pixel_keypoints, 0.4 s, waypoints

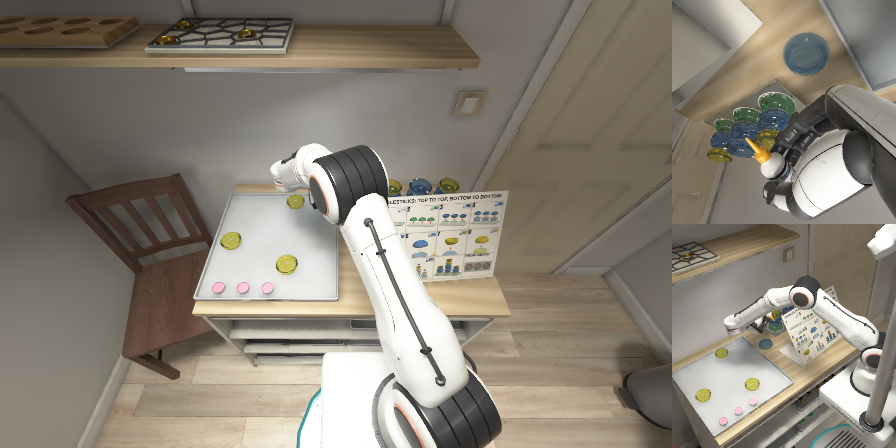R 110 -144 927, 95 -30 13, 0 40 92, 28, tips 21 38 177, 34 86 178, 9 88 178, -14 60 83, -31 58 75. Base. Head 0 50. Camera 828, 0 -64 -77

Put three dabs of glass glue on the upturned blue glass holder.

R487475470518447486519456467t500508498i499497499m500497499r500499501l501500501 B500500500
